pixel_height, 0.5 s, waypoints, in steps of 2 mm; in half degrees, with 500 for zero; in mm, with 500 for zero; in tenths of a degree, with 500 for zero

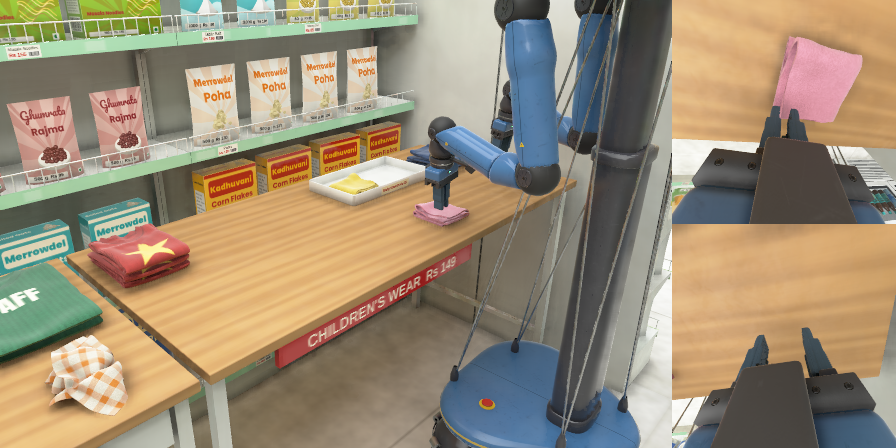R 556 548 1865, -10 99 10, 71 0 70, 50. L 296 587 1499, 7 99 12, 70 -14 70, 13. Base. Camera 1454, -1 40 92, 100 1 0

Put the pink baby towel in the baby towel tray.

L435198442511500496507 B500500500
